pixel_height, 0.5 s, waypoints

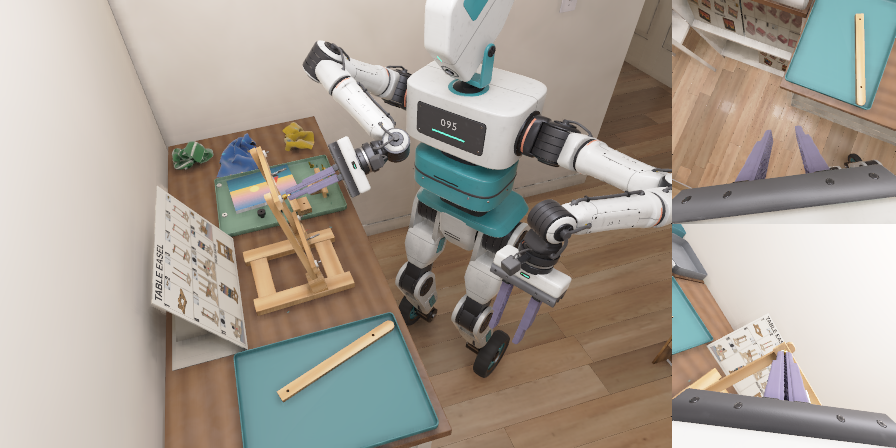R -157 674 817, -93 23 -28, -35 -77 54, 3. L 274 834 540, -18 97 -18, -70 0 72, 42. Base. Camera 1042, -6 69 72, 100 9 0

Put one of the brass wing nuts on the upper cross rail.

R291192370408522473501 L506328208
